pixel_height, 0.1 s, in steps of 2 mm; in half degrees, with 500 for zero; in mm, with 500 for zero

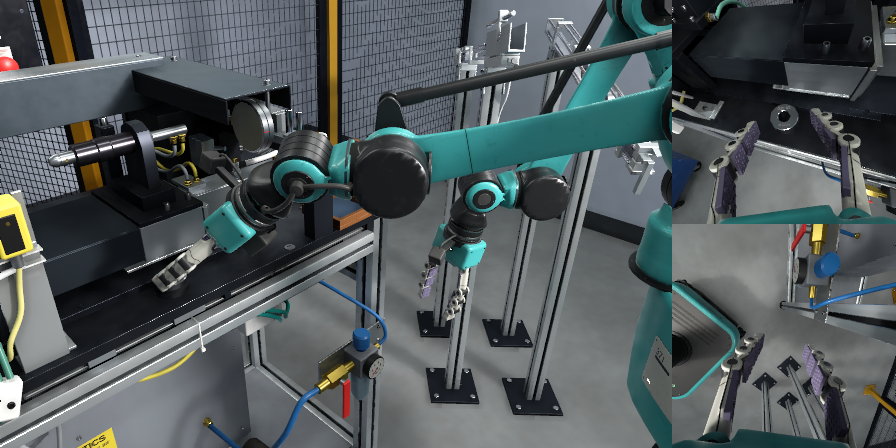R 200 624 862, -19 98 9, -56 -18 81, 60. L -215 397 636, -69 67 26, 35 0 94, 76. Camera 1349, 0 47 89, 100 0 0

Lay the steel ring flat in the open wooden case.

R437299363 L174271466500500500500
